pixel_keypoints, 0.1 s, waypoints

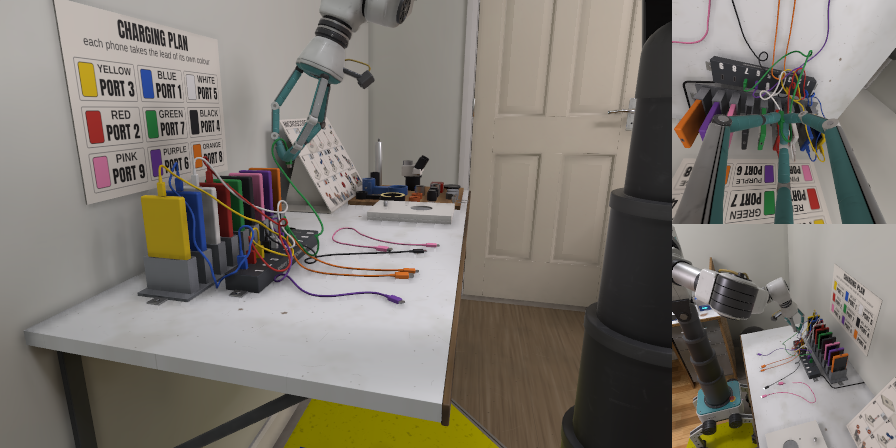R -87 -123 777, -38 91 15, -50 -7 -86, 0, tips 0 -12 197, 3 1 199, -3 1 200. Base. Camera 286, -2 -97 -25

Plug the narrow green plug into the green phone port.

R450288536440389573413375488t500534484i453473466m549472464 B500500500
